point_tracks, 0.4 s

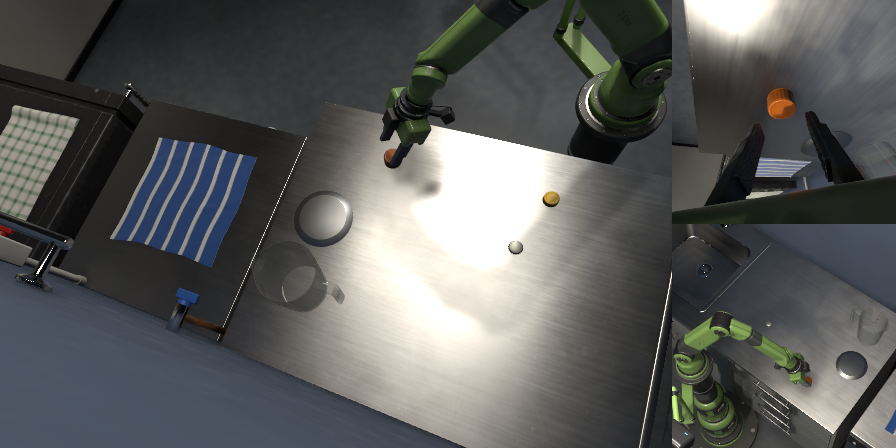R 117 -159 1047, -21 46 86, 30 87 -39, 54. Camera 977, -19 -35 -92
0: (407.7, 113.2, 0.944)
1: (383.2, 135.8, 1.062)
2: (395.0, 163.6, 1.033)

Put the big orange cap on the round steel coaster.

0: (408.4, 123.5, 0.976)
1: (384.6, 144.3, 1.094)
2: (396.1, 171.5, 1.065)
